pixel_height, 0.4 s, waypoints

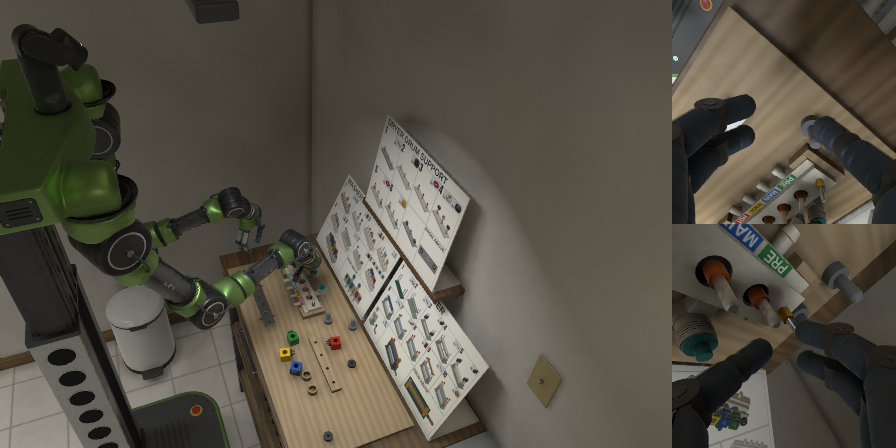R -80 1261 1281, -26 75 61, -89 -43 15, 16, tips 0 -17 146, 12 16 146, -12 16 146. L -244 1229 1334, 1 100 0, 54 0 84, 39, tips 0 29 146, 12 -27 146, -12 -27 146. Base. Camera 1353, 2 65 76, 100 -4 0

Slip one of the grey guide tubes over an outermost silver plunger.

R319288102451487483507t500496500i500503500m500503500 L251243124500500500501t500500500i500500500m500500500 B500500500
